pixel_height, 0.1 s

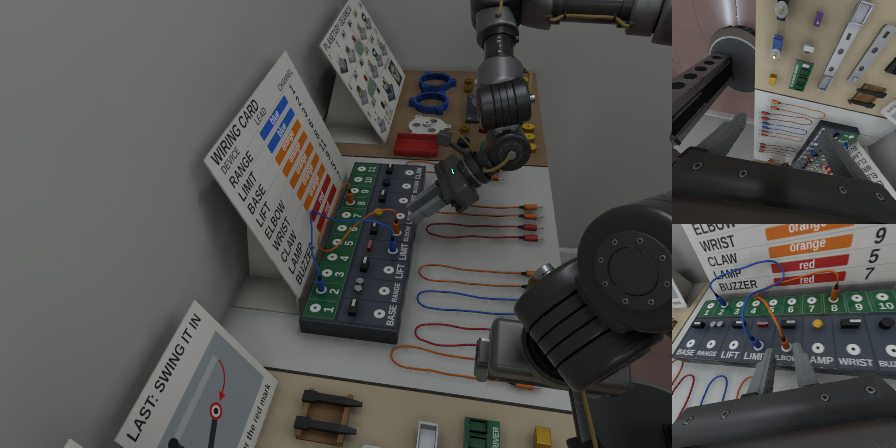R 104 653 835, -78 62 -4, -4 0 100, 25. L 172 495 340, 10 91 41, -97 0 23, 100. Base. Camera 739, -5 63 78, 100 8 0

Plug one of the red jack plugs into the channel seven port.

R430202104500502489500 L537378244 B500500500
